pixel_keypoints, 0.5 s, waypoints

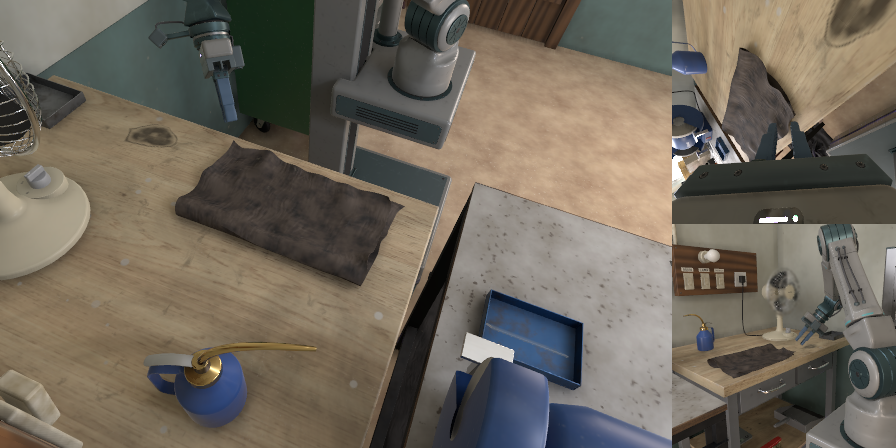R -195 -200 789, 18 95 26, -34 -19 92, 19. Camera 590, 8 -60 -79

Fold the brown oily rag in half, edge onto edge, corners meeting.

R379241476396347509393343496
